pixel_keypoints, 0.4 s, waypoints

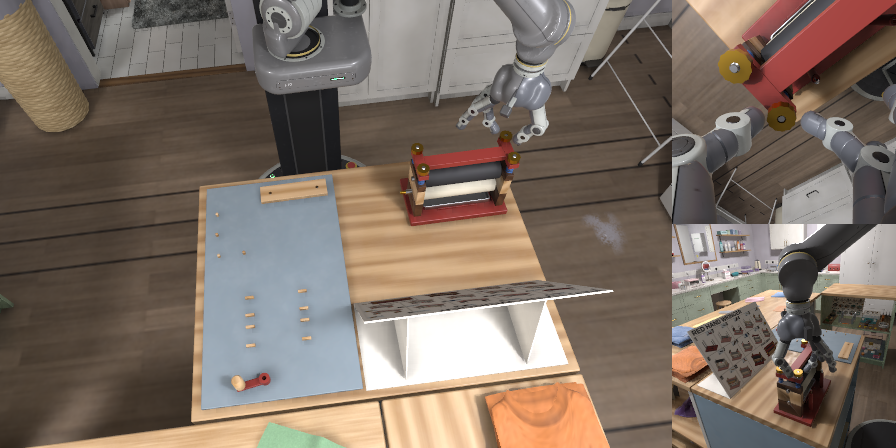R 381 -208 1130, 5 54 84, -82 -46 34, 32, tips 0 -30 176, 30 95 176, 0 26 178, -30 94 177. Base. Camera 1055, -4 -54 -84

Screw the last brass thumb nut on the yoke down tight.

R682300500682362505655359495t500500500i500524485m500501500r500526485 B500500500
